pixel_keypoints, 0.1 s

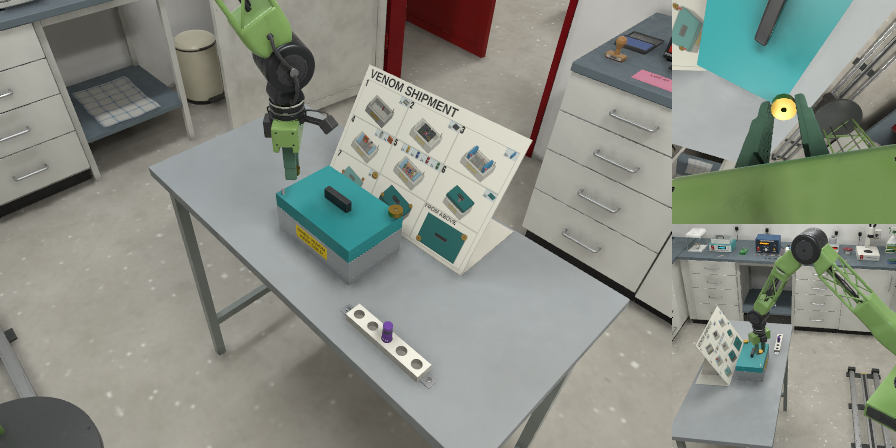R -87 -102 1054, 1 73 68, -5 68 -73, 28. Base. Camera 818, -1 -73 -68

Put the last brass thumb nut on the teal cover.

R442345519446416507447425527 B500500500
